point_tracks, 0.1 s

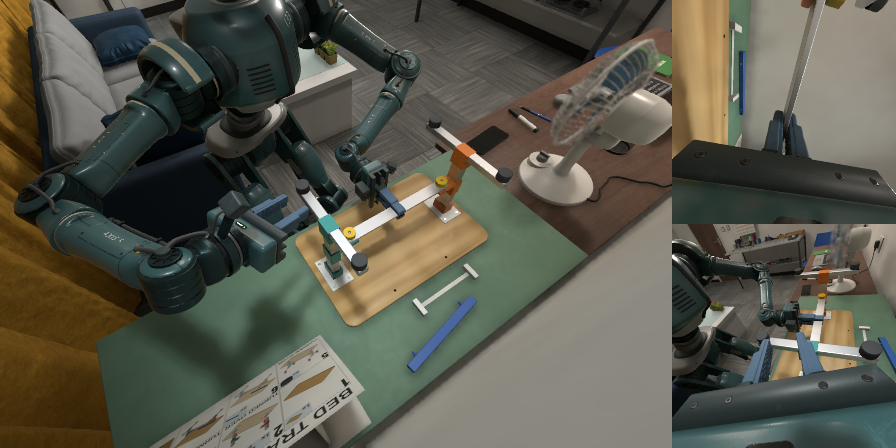R -74 -26 500, 55 -44 71, 82 46 -35, 34. L 142 -28 684, 52 70 -49, -5 -55 -83, 6. Base. Camera 697, -4 -55 -83
0: (232.7, 242.3, 0.414)
1: (277.9, 200.1, 0.509)
2: (302.9, 214.6, 0.490)
10: (367.1, 177.5, 0.743)
11: (398.3, 207.1, 0.673)
12: (396.9, 213.8, 0.695)
base: (0.000, 0.000, 0.000)

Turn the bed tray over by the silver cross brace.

10: (367.1, 175.8, 0.739)
11: (398.3, 206.1, 0.671)
12: (397.2, 211.4, 0.688)
